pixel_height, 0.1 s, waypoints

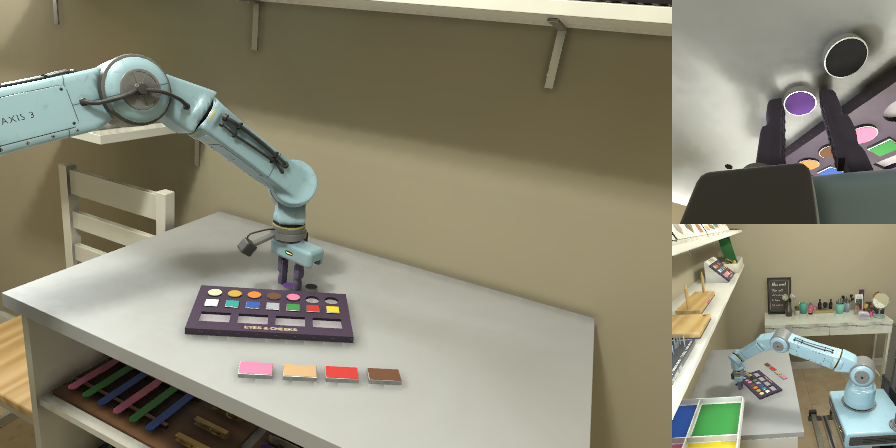R -55 460 937, 0 100 0, 78 0 -62, 28. Camera 478, 4 34 94, 99 -10 0

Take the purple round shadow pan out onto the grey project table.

R284278018500500500504
